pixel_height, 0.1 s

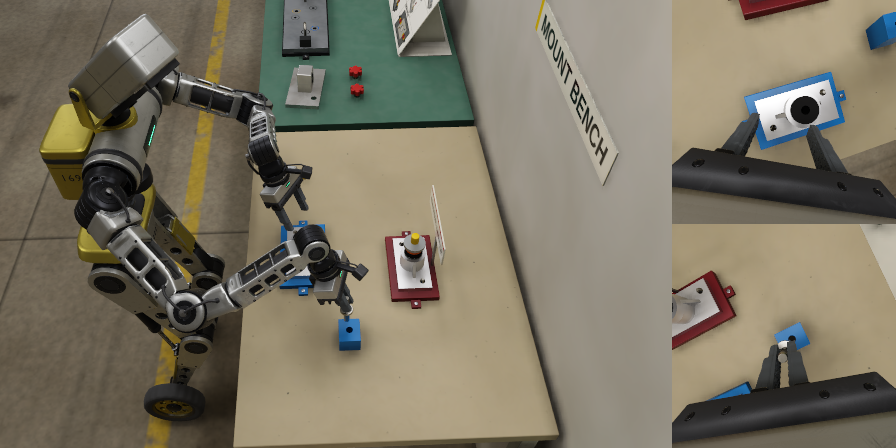R 12 1182 765, 33 94 -7, -21 0 -98, 11. L -113 1201 1039, 32 93 -17, -46 -1 -89, 67. Base. Camera 1319, -1 76 64, 100 1 0

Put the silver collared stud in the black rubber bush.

R337283154500491500489 L290203110501490502500 B500500500
